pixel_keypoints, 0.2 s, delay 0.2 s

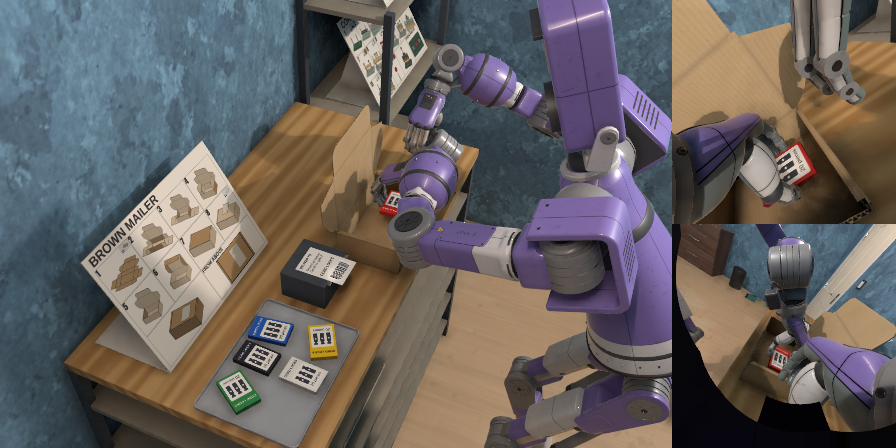R 222 -192 1826, -3 77 64, -54 53 -66, 34, tips 15 22 124, 21 71 125, 4 71 125, -13 72 122. L 149 -59 1794, 1 74 67, 92 27 -30, 50, tips 15 -13 124, 21 -78 125, 4 -79 125, -13 -78 121. Base. Camera 2067, 0 -73 -68

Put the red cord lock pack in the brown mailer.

R593322500593376501581393498t500500500i500499500m500500500r500500500 L560419513568479514548471511t500481497i500510499m500505499r501502500
